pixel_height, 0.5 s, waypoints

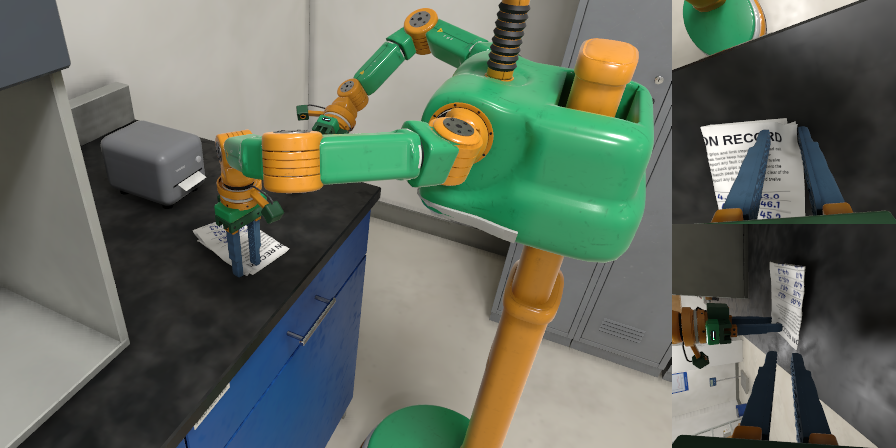R -44 522 892, -43 50 -75, 25 87 43, 15. L -132 597 734, 1 100 3, -62 3 -78, 30. Camera 610, 2 57 82, 100 -4 0

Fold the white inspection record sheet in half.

R300182088500500500500 L248263011500500500491
